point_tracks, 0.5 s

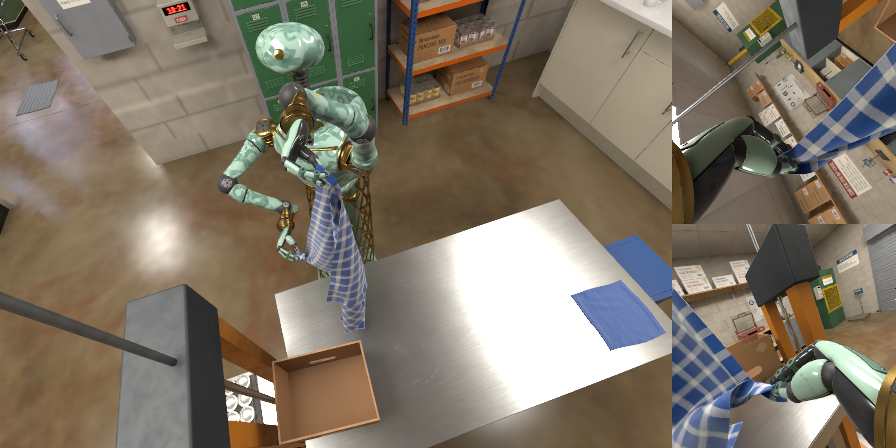R -133 115 1103, 70 70 -15, -68 59 -42, 0, tips 11 34 105, 18 42 105, 3 38 105. L -25 -82 565, 73 62 -29, 68 -60 44, 0, tips 13 -34 105, 19 -43 106, 3 -38 105. Camera 1122, -11 -55 -83
0: (273.1, 232.0, 1.120)
1: (298.6, 254.7, 1.107)
2: (294.3, 258.4, 1.098)
3: (0.011, 0.034, 0.105)
4: (0.018, 0.042, 0.105)
5: (0.003, 0.038, 0.105)
10: (274.5, 139.2, 0.599)
11: (324.5, 173.2, 0.569)
12: (316.7, 179.2, 0.560)
13: (0.013, -0.034, 0.105)
14: (0.019, -0.043, 0.106)
15: (0.003, -0.038, 0.105)

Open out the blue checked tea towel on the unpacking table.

0: (276.4, 235.7, 1.145)
1: (302.2, 256.5, 1.127)
2: (298.2, 260.4, 1.120)
3: (0.015, 0.058, 0.094)
4: (0.016, 0.025, 0.097)
5: (0.004, 0.031, 0.101)
10: (255.6, 132.9, 0.621)
11: (302.9, 163.1, 0.586)
12: (295.0, 169.6, 0.579)
13: (0.015, -0.058, 0.095)
14: (0.016, -0.026, 0.098)
15: (0.004, -0.031, 0.101)
